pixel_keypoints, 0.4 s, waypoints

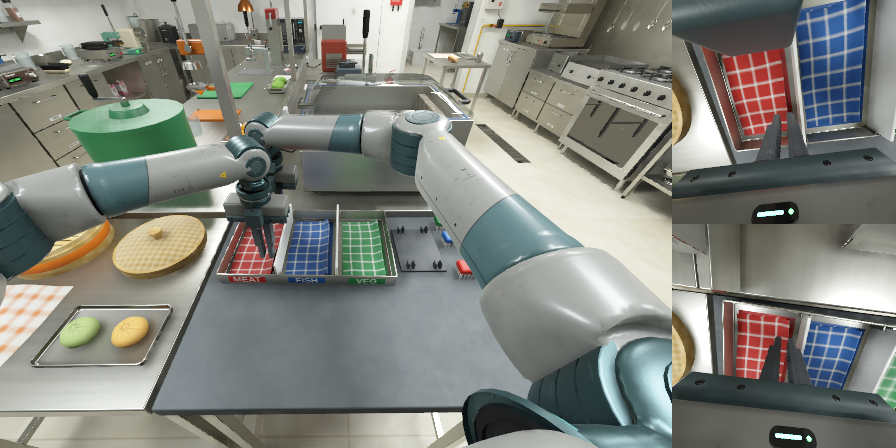R -171 -16 757, -4 75 66, 100 4 1, 11. L -175 71 657, -3 75 66, 100 4 1, 11. Base. Camera 542, 0 -75 -66

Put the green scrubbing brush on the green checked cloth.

R428408442430467449441467448 L412455433430516441417515442 B500500500
